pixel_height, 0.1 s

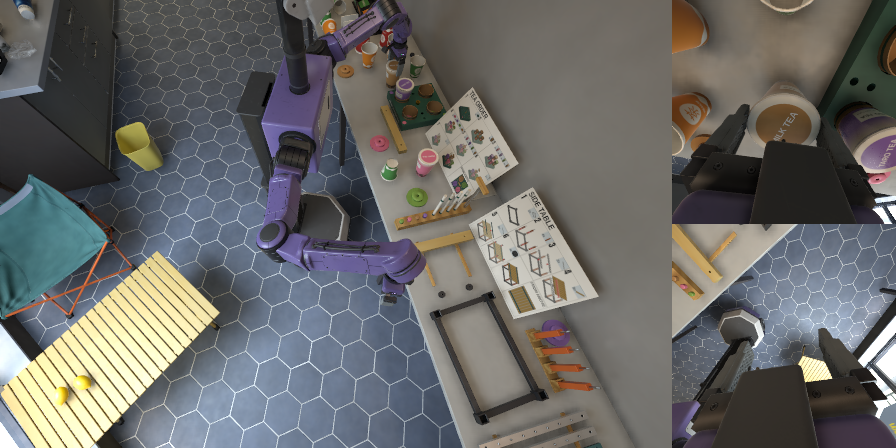R 140 833 194, 0 100 0, -17 0 -99, 94. L 308 1149 1423, 0 100 0, 35 0 -94, 94. Base. Camera 1264, 0 91 41, 100 0 0

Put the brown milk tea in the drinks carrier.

R387283432 L394066115500500500489 B500500500
